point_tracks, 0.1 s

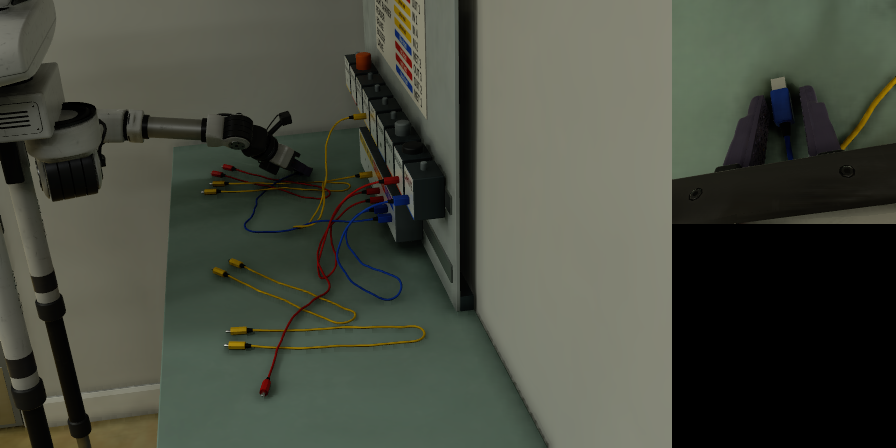R -82 -132 2267, 61 33 72, 66 29 -70, 27. Base. Camera 871, -6 -90 -43
0: (267.5, 148.8, 2.181)
1: (294.6, 165.6, 2.283)
2: (307.0, 170.5, 2.251)
base: (0.000, 0.000, 0.000)

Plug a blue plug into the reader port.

0: (267.4, 149.9, 2.183)
1: (298.0, 168.1, 2.276)
2: (303.3, 170.2, 2.262)
